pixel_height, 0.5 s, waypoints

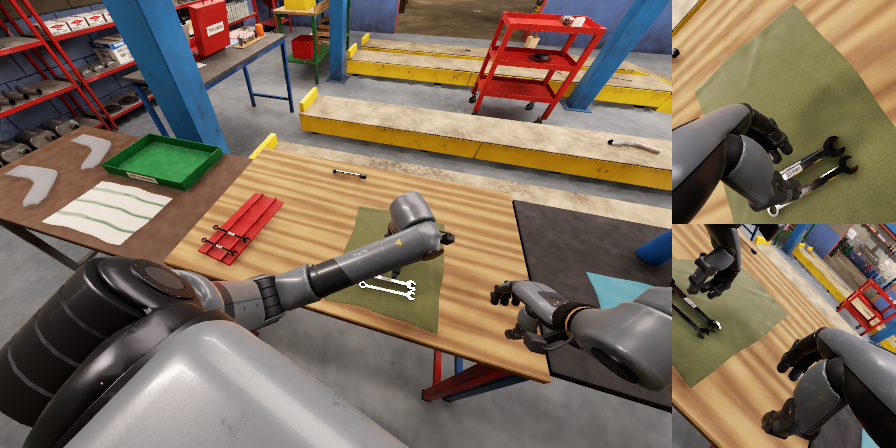R 349 507 184, 0 100 0, 11 0 99, 50, tips 17 13 124, 27 80 125, 6 80 124, -16 80 121. L 160 588 342, -14 88 -45, -17 -47 -87, 30, tips 16 -24 124, 26 -70 124, 6 -70 125, -13 -40 66. Base. Camera 650, 0 76 65, 100 0 0

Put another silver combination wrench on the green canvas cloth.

R505315144500500500499t499500500i500500500m500500500r500500500 L363252089516510494501t500500500i500501500m500501500r500500500
